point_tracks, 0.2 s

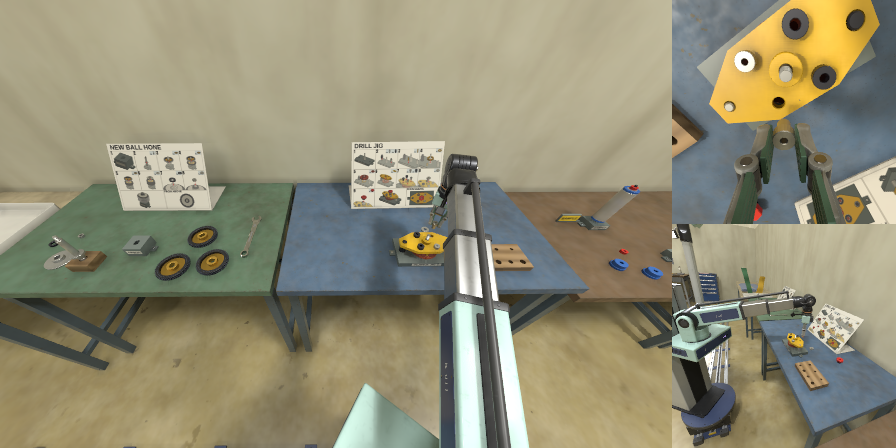R 369 -10 825, 0 70 71, -86 -37 36, 19. Base. Camera 716, 0 -71 -71
0: (446.5, 194.6, 0.740)
1: (440.5, 222.3, 0.818)
2: (429.6, 218.5, 0.832)
base: (0.000, 0.000, 0.000)

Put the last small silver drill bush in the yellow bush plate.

0: (445.3, 201.1, 0.746)
1: (438.2, 227.6, 0.825)
2: (430.0, 224.6, 0.837)
